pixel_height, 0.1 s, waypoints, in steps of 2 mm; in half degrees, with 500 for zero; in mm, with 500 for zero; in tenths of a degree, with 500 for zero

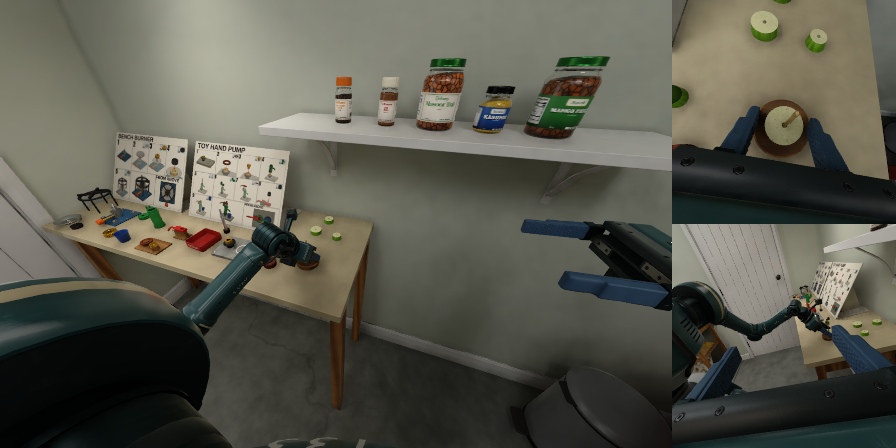R 283 194 224, -95 8 31, 31 5 95, 110. L -88 465 514, 28 76 59, 91 0 -42, 58. Base. Camera 1276, 0 56 83, 100 0 0

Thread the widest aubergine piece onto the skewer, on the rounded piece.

R550249541 L306254406 B499500500
